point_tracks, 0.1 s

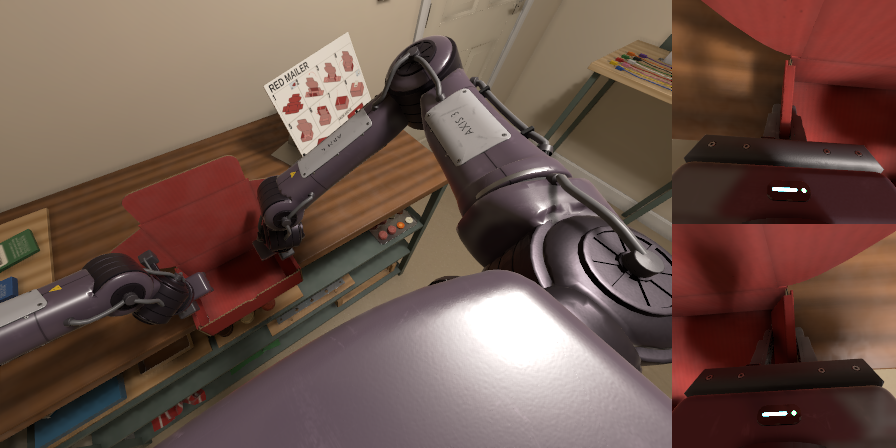R -157 58 716, -26 21 94, 83 -46 32, 30. L -343 167 645, -24 21 95, 83 -46 31, 9. Base. Head -34 56. Camera 1519, 0 -56 -83
0: (278.7, 237.6, 0.602)
1: (267.6, 249.3, 0.708)
2: (284.4, 240.1, 0.724)
10: (176.1, 294.8, 0.531)
11: (198.2, 289.3, 0.650)
12: (186.1, 295.8, 0.641)
base: (0.000, 0.000, 0.000)
head: (-0.592, 0.973)

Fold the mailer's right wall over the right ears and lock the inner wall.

0: (280.6, 236.2, 0.604)
1: (273.6, 245.6, 0.714)
2: (282.6, 240.7, 0.722)
10: (176.1, 295.5, 0.532)
11: (196.1, 290.5, 0.649)
12: (187.8, 295.0, 0.643)
